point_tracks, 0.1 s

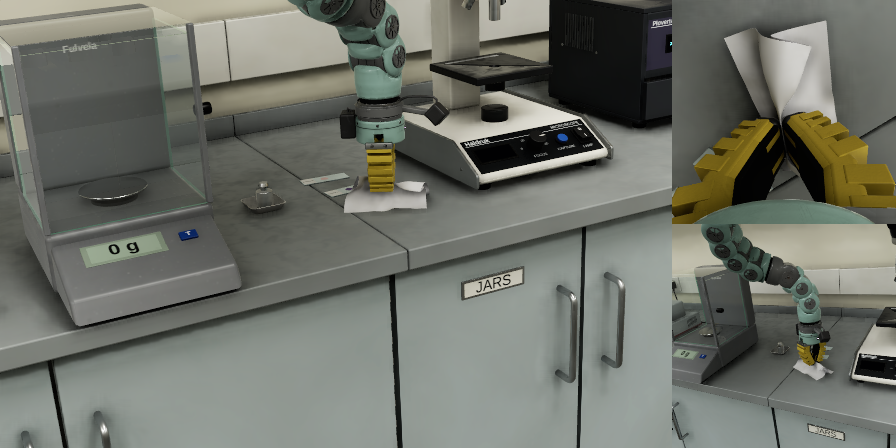R 68 -62 1469, 6 94 34, -11 35 -93, 0. Camera 496, -6 -93 -35
0: (378.1, 100.0, 1.428)
1: (382.0, 178.3, 1.479)
2: (381.0, 182.6, 1.460)

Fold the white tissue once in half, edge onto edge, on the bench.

0: (377.9, 93.3, 1.426)
1: (381.7, 172.0, 1.476)
2: (380.8, 176.2, 1.457)
